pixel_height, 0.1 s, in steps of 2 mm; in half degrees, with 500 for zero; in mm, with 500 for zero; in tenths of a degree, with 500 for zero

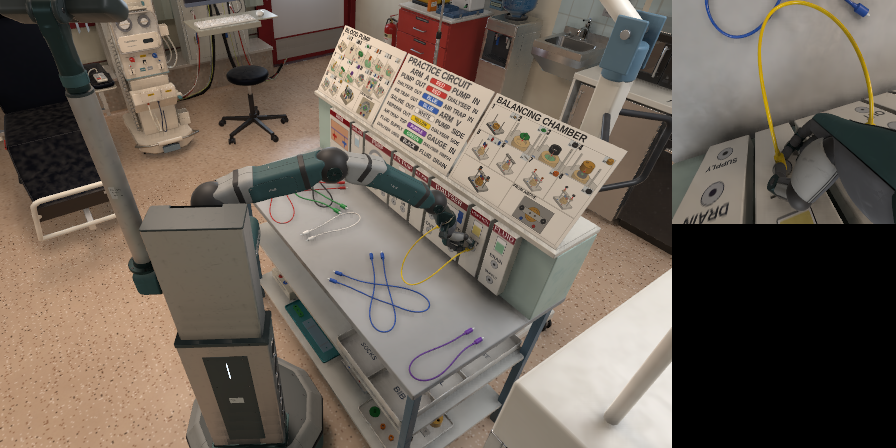R 445 991 1065, 88 41 -24, -26 84 47, 3, tips 19 33 107, 19 56 109, 6 45 62. Base. Camera 1978, 0 64 77, 100 0 0

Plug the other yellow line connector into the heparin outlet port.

R472247495500500500497t500502499i500498499m500500500 B500500500
